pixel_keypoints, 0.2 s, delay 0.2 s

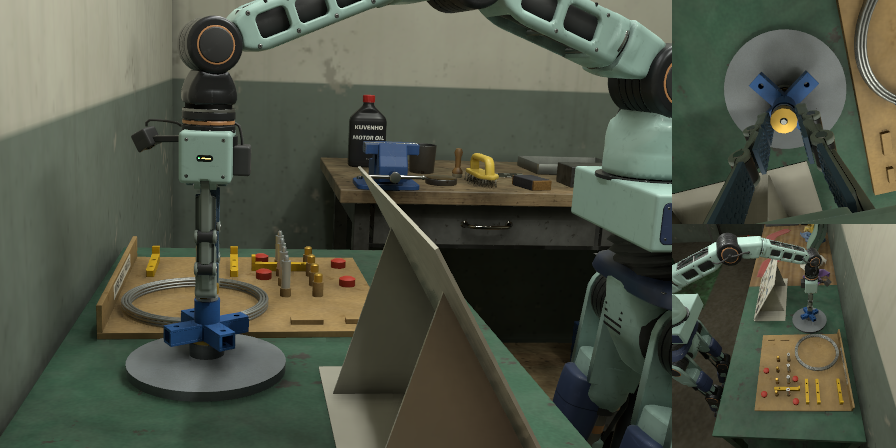R -160 65 991, -4 98 19, -7 -20 98, 29. Base. Camera 1249, 4 -98 -21

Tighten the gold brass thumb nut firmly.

R372433500371579515372573486 B500500500
